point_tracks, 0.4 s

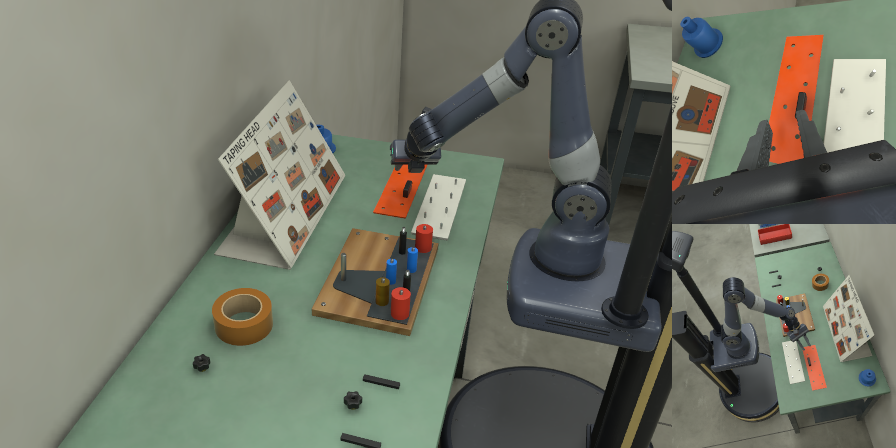R 174 -144 1714, -12 24 96, 99 -1 13, 32. Base. Camera 997, -1 -81 -58
0: (416.7, 147.8, 1.599)
1: (395.1, 164.5, 1.711)
2: (415.7, 164.5, 1.717)
base: (0.000, 0.000, 0.000)

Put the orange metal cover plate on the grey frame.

0: (401.1, 160.9, 1.664)
1: (395.9, 172.9, 1.785)
2: (415.8, 175.9, 1.773)
